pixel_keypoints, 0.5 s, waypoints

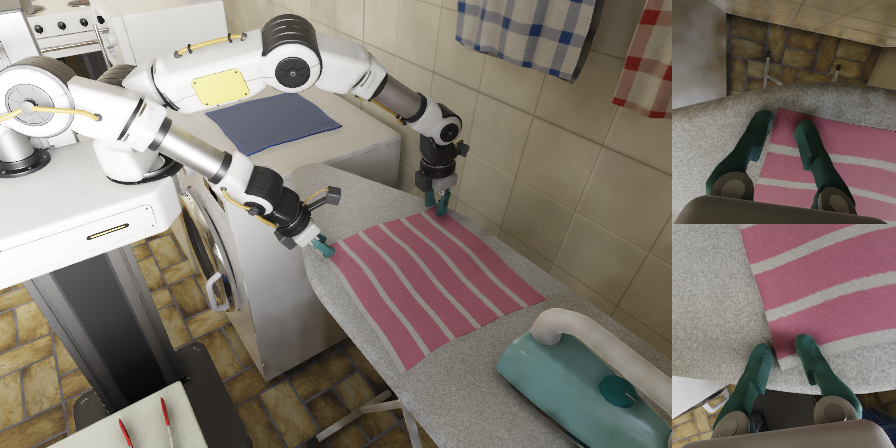R -26 40 847, 50 49 71, 46 55 -70, 22. L 215 -42 945, 11 74 66, 47 55 -69, 22. Camera 1463, -1 -77 -63

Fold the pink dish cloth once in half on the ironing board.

R451485502483526494488535512 L601402501601474510595467493
